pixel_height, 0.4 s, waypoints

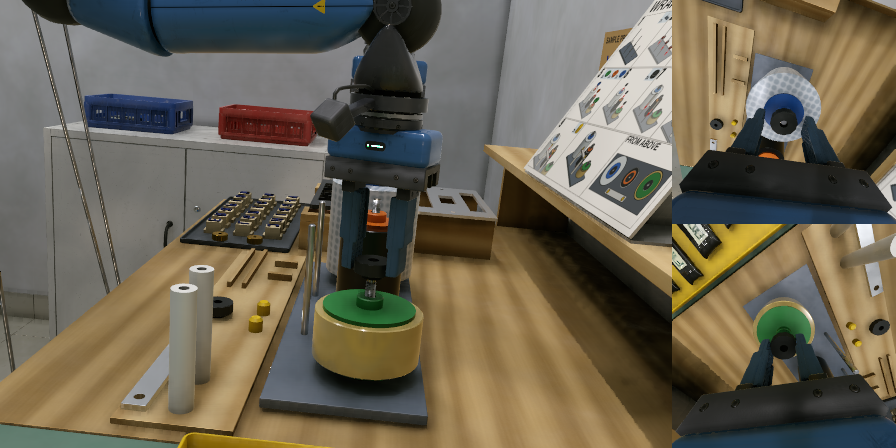R 50 171 577, 0 100 0, -91 0 41, 33. L 69 106 855, 0 100 0, 100 0 1, 52. Base. Camera 303, 2 24 97, 100 -8 0

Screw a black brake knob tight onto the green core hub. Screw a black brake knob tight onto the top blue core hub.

R373255132499501500467 L379152196500443500500 B500499500
